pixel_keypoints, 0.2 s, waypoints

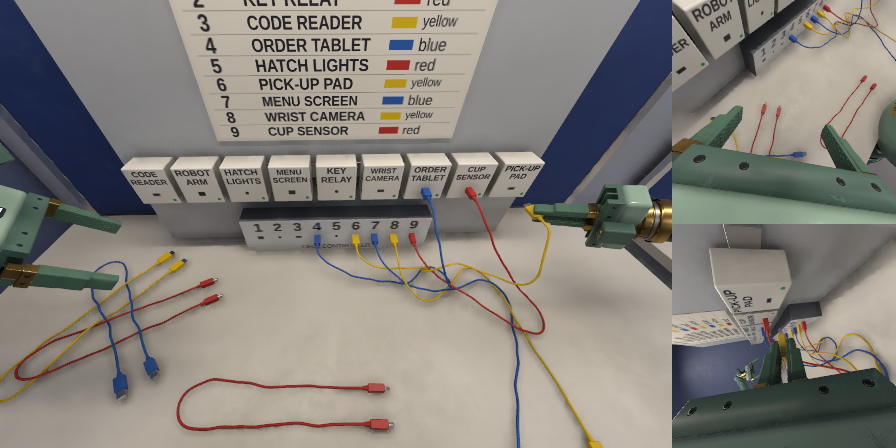R 389 -20 476, -83 -11 54, 34 67 66, 9. L -334 39 365, 55 33 77, 50 60 -62, 110. Base. Head -3 44. Camera 498, 0 -72 -70

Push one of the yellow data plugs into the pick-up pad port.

R787495526701472514697484502 L141498501 B500500500
